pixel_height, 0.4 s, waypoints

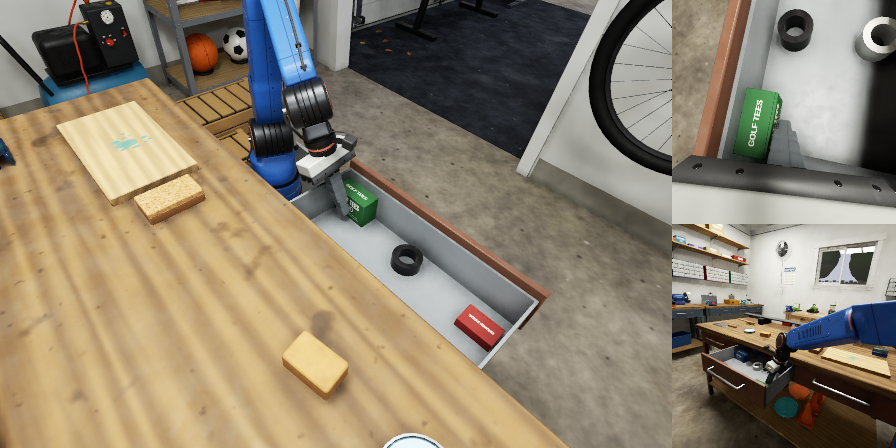R 46 656 667, 31 94 -14, -71 13 -70, 0. Camera 691, 3 73 68, 100 -4 0

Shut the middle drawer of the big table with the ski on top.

R361178154500500501500
